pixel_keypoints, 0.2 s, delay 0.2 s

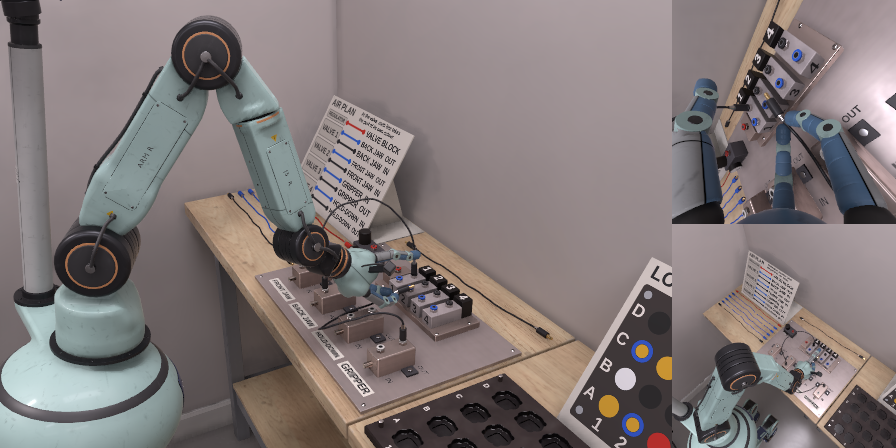R 107 132 1292, 67 40 63, -54 84 4, 55, tips 0 -86 146, 9 5 147, -9 4 147. Camera 755, -2 -90 -44

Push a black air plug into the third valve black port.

R515564500564574500545618499i498499499m502501500
